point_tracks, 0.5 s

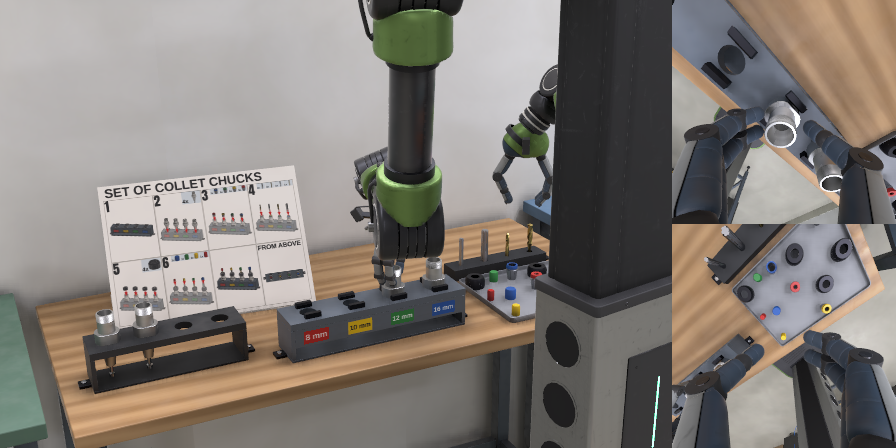R 381 -56 1954, 3 94 35, 98 3 -18, 43, tips 0 -31 146, 12 29 147, -12 29 147. L 112 95 1884, 2 95 32, 43 -29 85, 42, tips 0 30 145, 12 -29 146, -12 -30 147. Base. Camera 1690, -3 -94 -35
0: (525.0, 138.4, 1.912)
1: (507.1, 195.2, 1.959)
2: (538.8, 196.0, 1.948)
3: (0.000, -0.031, 0.146)
4: (0.012, 0.029, 0.147)
5: (-0.012, 0.029, 0.147)
10: (392.5, 213.2, 1.846)
11: (398.2, 266.3, 1.911)
12: (386.2, 277.0, 1.857)
13: (0.000, 0.030, 0.145)
14: (0.012, -0.029, 0.146)
15: (-0.012, -0.030, 0.147)
base: (0.000, 0.000, 0.000)

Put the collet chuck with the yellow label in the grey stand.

0: (524.9, 138.4, 1.912)
1: (507.1, 195.2, 1.959)
2: (538.7, 196.0, 1.948)
3: (0.000, -0.030, 0.146)
4: (0.012, 0.030, 0.147)
5: (-0.012, 0.030, 0.147)
10: (372.4, 189.2, 1.817)
11: (379.2, 243.5, 1.883)
12: (367.1, 254.3, 1.829)
14: (0.012, -0.030, 0.147)
